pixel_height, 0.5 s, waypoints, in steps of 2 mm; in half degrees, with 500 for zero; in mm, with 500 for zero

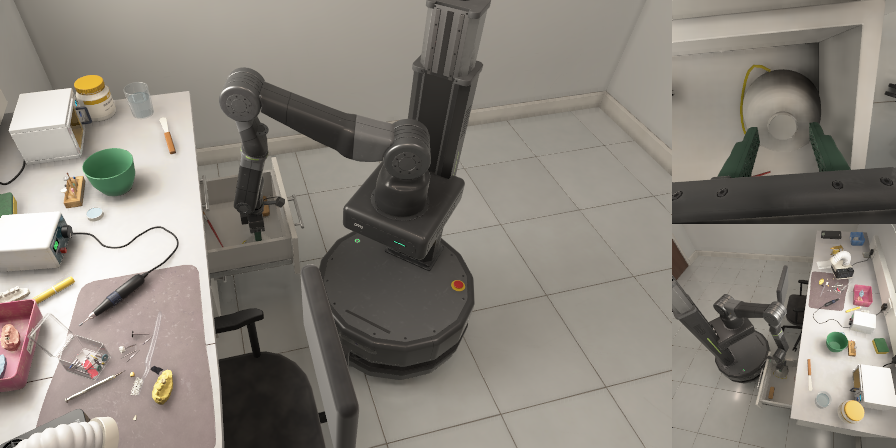R -249 1280 1161, 0 100 0, 25 0 -97, 53. Camera 1689, 1 72 69, 100 -1 0

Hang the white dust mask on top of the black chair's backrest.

R257238194500500500492
